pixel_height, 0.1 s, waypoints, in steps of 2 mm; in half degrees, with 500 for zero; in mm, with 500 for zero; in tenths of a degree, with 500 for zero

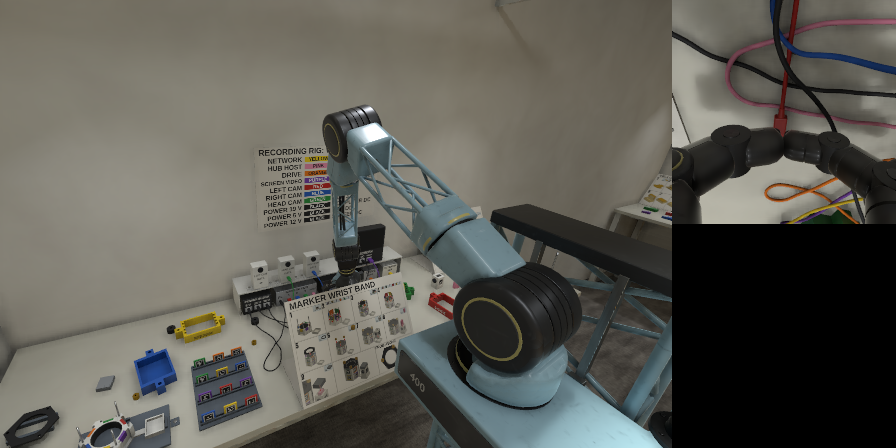R 89 784 1032, 12 99 12, -41 -6 91, 0, tips 0 -12 158, 30 100 173, 0 7 160, -30 100 174. Base. Camera 1636, 2 39 92, 100 -5 0

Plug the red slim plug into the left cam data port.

R347309419500500500500t500498499i500511493m500502498r500512493 B501500500
